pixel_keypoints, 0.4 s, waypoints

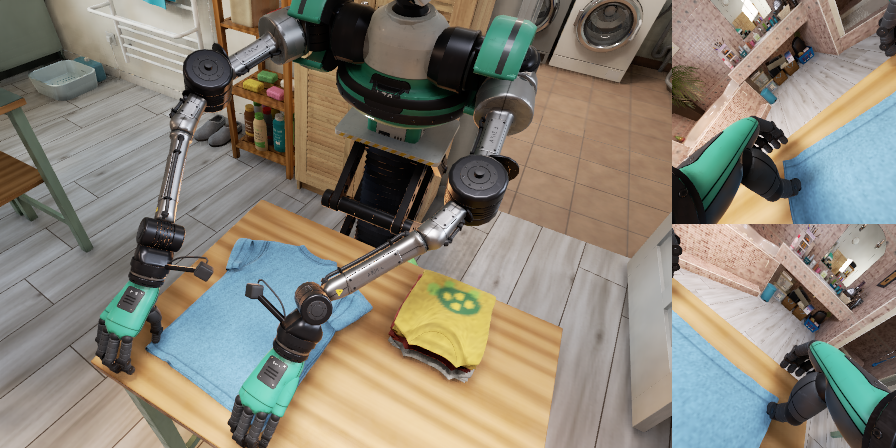R -355 233 756, -12 80 59, -36 52 -78, 55, tips 15 12 125, 21 82 125, 4 82 125, -13 83 122, -28 85 109. L -131 317 687, -14 79 60, 52 -45 72, 56, tips 15 -11 125, 21 -82 125, 4 -83 125, -13 -82 122, -28 -85 109. Base. Camera 745, 6 -71 -70

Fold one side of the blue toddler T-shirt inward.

R290589489315640488286690475t500500500i500500500m500500500r500499500l500500500 L431676499441723496405769491t500499500i500500500m500501500r500500500l500501500 B500500500
